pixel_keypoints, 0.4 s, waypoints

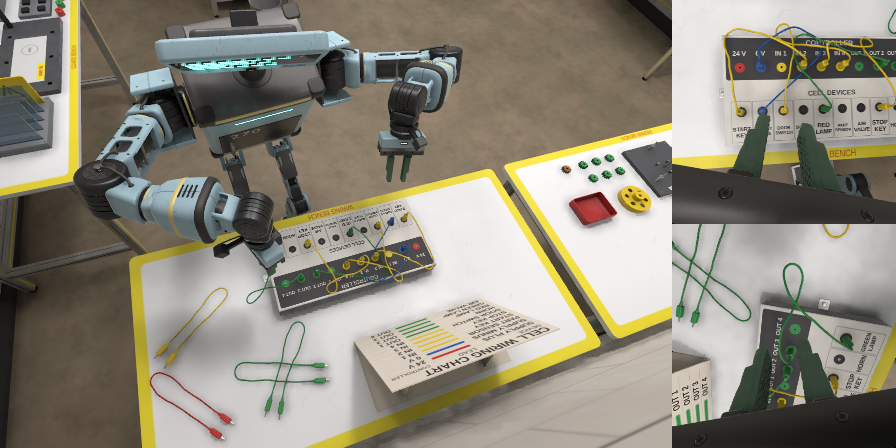R -169 102 865, -4 57 82, -64 -64 42, 26. L 162 -128 955, -3 80 60, -100 3 -9, 28. Base. Camera 1056, 7 -46 -88

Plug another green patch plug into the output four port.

R423542493437590490434566498 L565365500 B500500500
